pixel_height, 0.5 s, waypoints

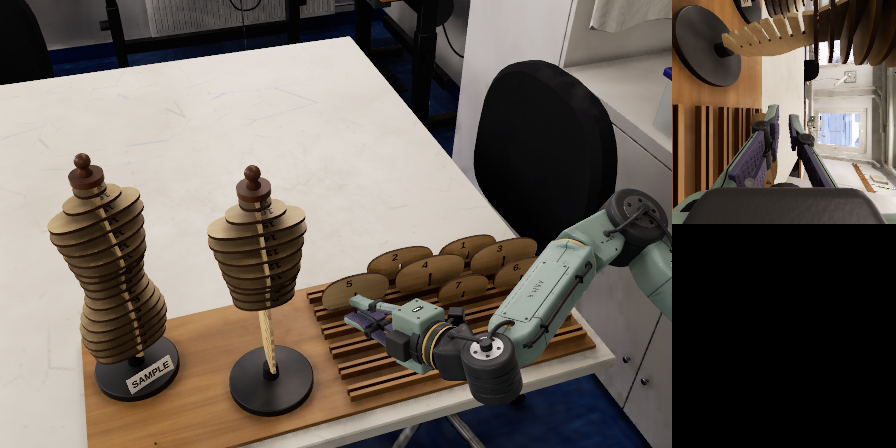R 37 771 756, -64 30 71, -10 -95 30, 12. Base. Camera 950, 0 62 78, 100 0 0

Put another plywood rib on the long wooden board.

R318319210534499512500 B500500500
